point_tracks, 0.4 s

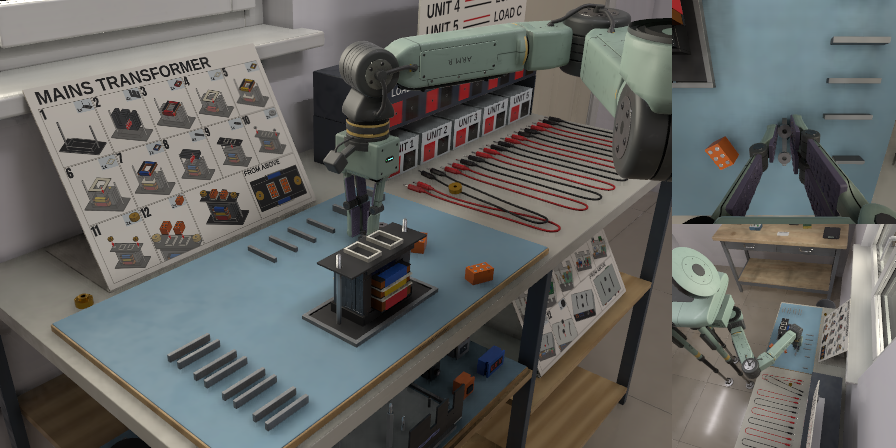R 47 1 1074, 0 90 44, -74 -30 60, 15. Base. Camera 512, 0 -90 -44
0: (366.3, 151.7, 1.021)
1: (373.6, 227.2, 1.063)
2: (356.3, 220.5, 1.085)
base: (0.000, 0.000, 0.000)

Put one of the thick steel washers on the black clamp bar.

0: (366.4, 147.7, 1.018)
1: (369.8, 222.1, 1.065)
2: (360.0, 218.3, 1.077)
